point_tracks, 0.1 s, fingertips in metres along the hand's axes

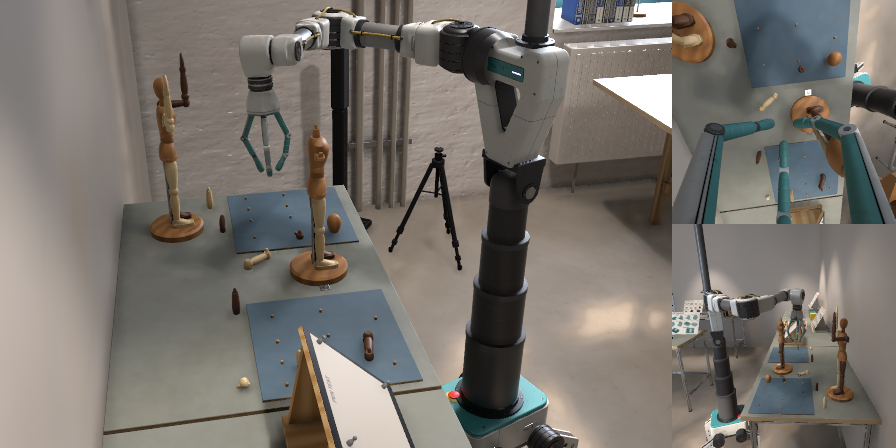R -165 -138 1958, 7 91 40, 90 12 -42, 33, tips 0 -23 199, 20 11 199, -20 11 199. Base. Camera 1050, 0 -88 -47
0: (263.7, 121.3, 1.910)
1: (259.6, 166.9, 1.969)
2: (278.0, 168.7, 1.946)
3 thumb: (0.000, -0.023, 0.199)
4 index: (0.020, 0.011, 0.199)
5 middle: (-0.020, 0.011, 0.199)
base: (0.000, 0.000, 0.000)

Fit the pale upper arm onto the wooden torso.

0: (260.1, 144.7, 1.946)
1: (256.1, 189.7, 2.000)
2: (274.9, 190.8, 1.981)
5 middle: (-0.021, 0.012, 0.199)
